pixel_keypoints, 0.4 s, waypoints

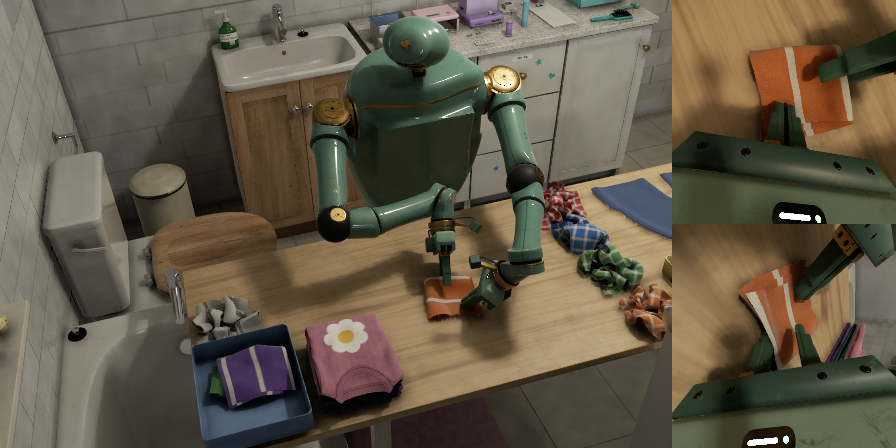R 279 145 1755, 5 99 -15, -5 -15 -99, 31. L 320 194 1703, -52 54 67, 32 -60 73, 3. Base. Camera 1243, -7 -78 -62

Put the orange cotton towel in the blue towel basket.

R605515504607585502609583507 L661582501630610503628624499 B500500500
